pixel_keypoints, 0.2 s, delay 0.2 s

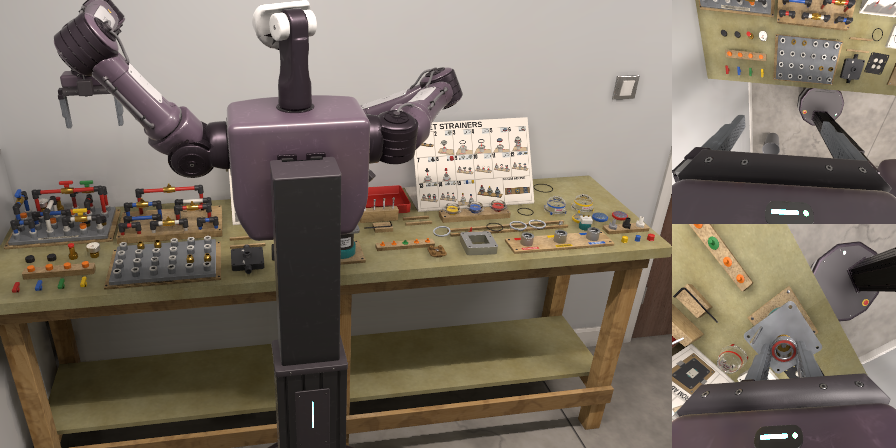R 16 -27 1960, -1 87 49, -36 45 -82, 37. L -588 -250 1614, 0 88 48, 99 -7 14, 110. Base. Camera 1064, 0 -87 -49

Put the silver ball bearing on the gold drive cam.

R505435502507484500502495504 L251273500 B500500500
